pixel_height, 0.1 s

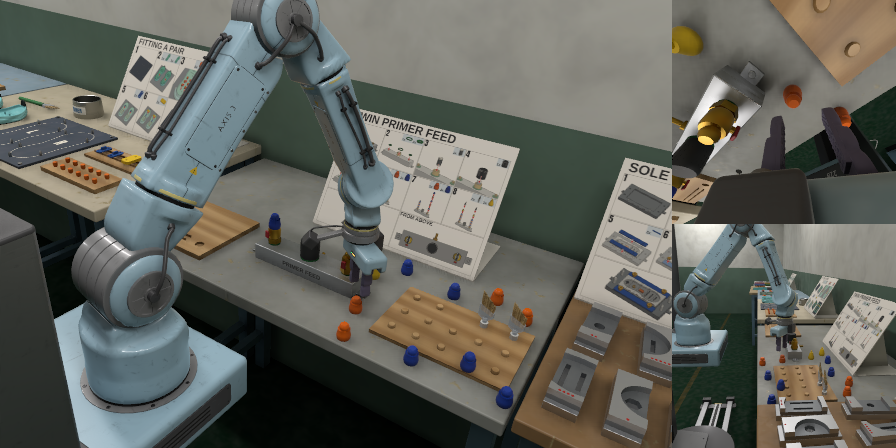R 78 591 894, 0 100 0, 37 0 -93, 38. Base. Camera 662, 3 47 88, 100 -7 0

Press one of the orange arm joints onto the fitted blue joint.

R354279064500500500500 B500500500
